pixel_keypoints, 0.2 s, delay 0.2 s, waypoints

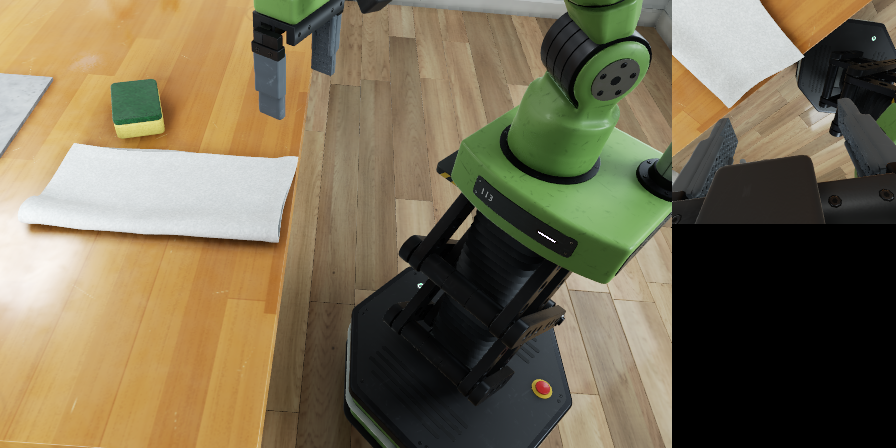R -41 -158 599, -7 67 74, 50 -62 60, 94. Camera 1410, 7 -67 -74

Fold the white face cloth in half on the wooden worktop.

done
